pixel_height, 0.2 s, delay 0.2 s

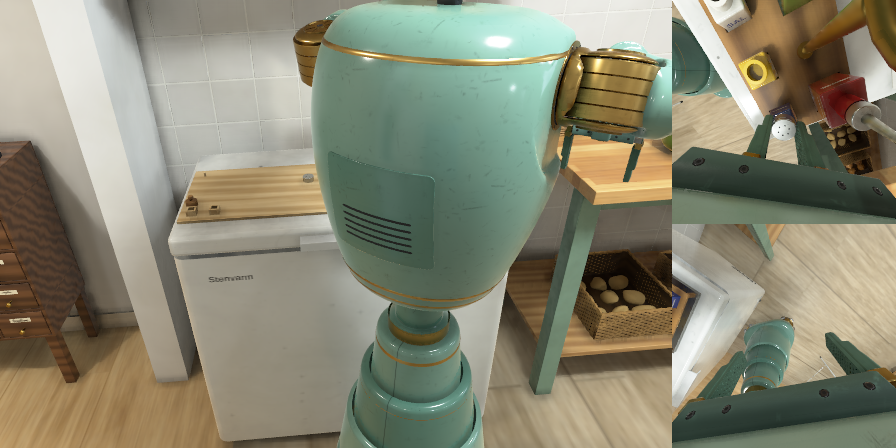R 518 474 953, 0 100 0, 81 0 -58, 110. L 380 591 1191, 0 100 0, 54 0 84, 31. Base. Camera 673, -2 52 85, 100 4 0

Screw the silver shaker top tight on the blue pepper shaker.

R594167199 L490171082500574500469 B500500500
